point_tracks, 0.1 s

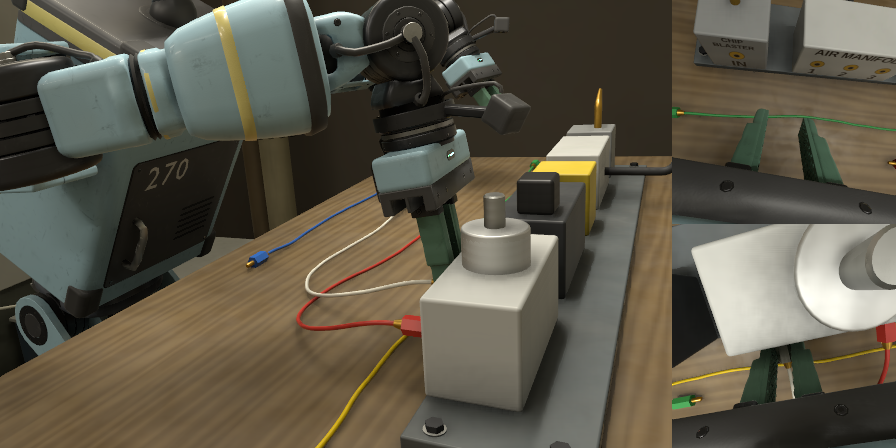R 102 46 558, 25 95 18, -46 28 -84, 14. L 287 -177 1065, 54 83 -10, -57 28 -77, 31. Base. Camera 263, -9 -96 -27
0: (419.5, 143.3, 0.536)
1: (455.3, 267.9, 0.573)
2: (443.6, 281.5, 0.544)
10: (463.9, 61.8, 1.078)
11: (498.1, 120.9, 1.046)
12: (509.0, 116.6, 1.085)
base: (0.000, 0.000, 0.000)

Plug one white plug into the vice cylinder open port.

0: (418.1, 143.2, 0.536)
1: (456.8, 264.3, 0.581)
2: (438.8, 285.1, 0.537)
10: (463.7, 61.7, 1.078)
11: (497.8, 120.8, 1.046)
12: (508.8, 116.4, 1.085)
